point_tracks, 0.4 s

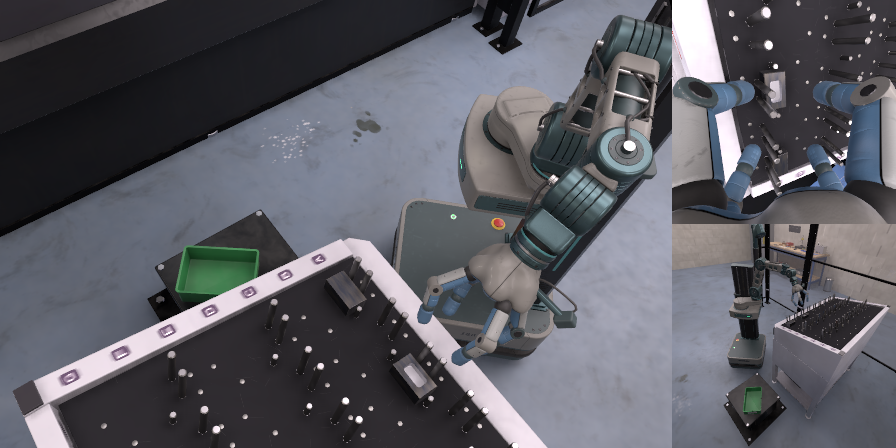R 182 160 868, -51 73 46, -86 -46 -23, 89, tips 0 -54 158, 53 0 157, 0 53 157, -53 0 157. Camera 1866, 5 -54 -84
0: (506.7, 274.1, 0.813)
1: (483.9, 343.5, 0.881)
2: (425.7, 313.5, 0.856)
3: (0.000, -0.054, 0.158)
4: (0.053, 0.000, 0.157)
5: (0.000, 0.053, 0.157)
6: (-0.053, 0.000, 0.157)

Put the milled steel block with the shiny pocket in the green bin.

0: (509.0, 279.5, 0.817)
1: (484.3, 346.6, 0.887)
2: (427.4, 317.6, 0.858)
3: (0.000, -0.054, 0.157)
4: (0.054, 0.000, 0.157)
5: (0.000, 0.054, 0.157)
6: (-0.054, 0.000, 0.157)
